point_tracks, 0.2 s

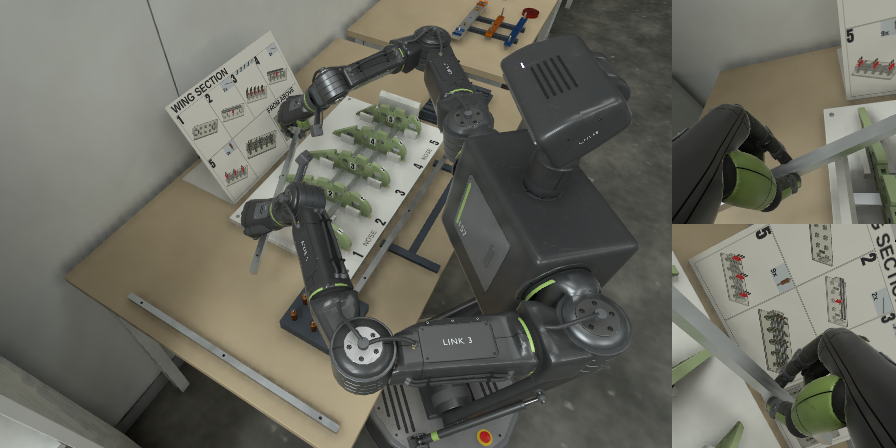R -105 -240 1163, 6 34 94, -99 -13 11, 1, tips 17 37 124, 19 60 125, 6 45 63, -10 43 56, -22 42 51. L -151 1 974, 4 35 94, 99 13 -9, 0, tips 16 -37 124, 15 -60 125, 7 -45 62, -10 -43 56, -22 -42 50. Base. Camera 884, 0 -62 -78
0: (288.9, 106.4, 1.051)
1: (299.7, 133.5, 1.162)
2: (292.2, 132.7, 1.164)
3: (0.017, 0.037, 0.124)
4: (0.019, 0.060, 0.125)
5: (0.006, 0.045, 0.063)
6: (-0.010, 0.043, 0.056)
7: (-0.022, 0.042, 0.051)
10: (256.1, 202.4, 0.861)
11: (271.7, 223.9, 0.973)
12: (262.9, 222.7, 0.975)
13: (0.016, -0.037, 0.124)
14: (0.015, -0.060, 0.125)
15: (0.007, -0.045, 0.062)
16: (-0.010, -0.043, 0.056)
17: (-0.022, -0.042, 0.050)
base: (0.000, 0.000, 0.000)

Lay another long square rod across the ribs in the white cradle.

0: (289.0, 106.2, 1.050)
1: (299.6, 133.3, 1.162)
2: (292.3, 132.5, 1.164)
3: (0.018, 0.056, 0.117)
4: (0.019, 0.040, 0.117)
5: (0.006, 0.044, 0.063)
6: (-0.011, 0.043, 0.056)
7: (-0.021, 0.041, 0.051)
10: (256.0, 202.5, 0.860)
11: (271.6, 224.0, 0.972)
12: (262.8, 222.9, 0.973)
13: (0.018, -0.058, 0.116)
14: (0.019, -0.039, 0.117)
15: (0.006, -0.045, 0.062)
base: (-0.001, -0.001, -0.116)
